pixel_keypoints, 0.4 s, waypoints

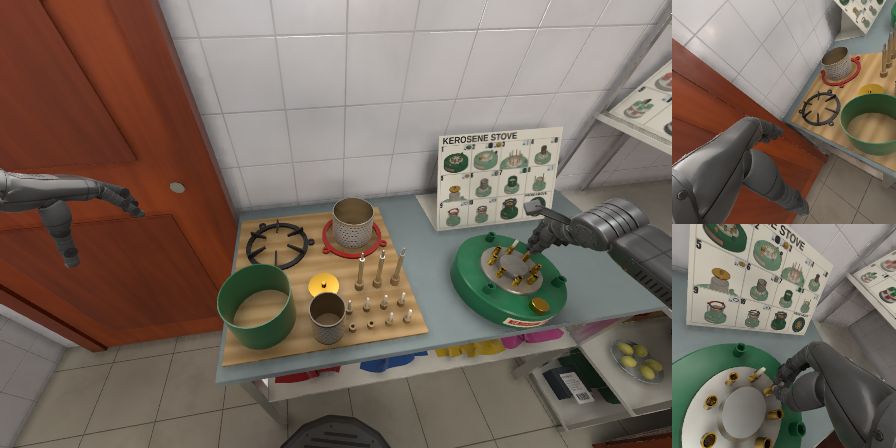R 495 59 646, -1 66 75, 51 -64 57, 0, tips 15 39 124, 24 52 126, 7 50 125, -10 42 58, -22 41 53. L -385 16 435, 0 70 71, -34 67 -66, 96, tips 15 12 123, 21 -106 124, 4 -106 125, -13 -107 122, -28 -104 102. Base. Head 5 45. Camera 633, 0 -71 -71

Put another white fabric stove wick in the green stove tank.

R727486505t501506498i499496499m500498499r500500500l500500500 Lt500500500i500500500 B500500500
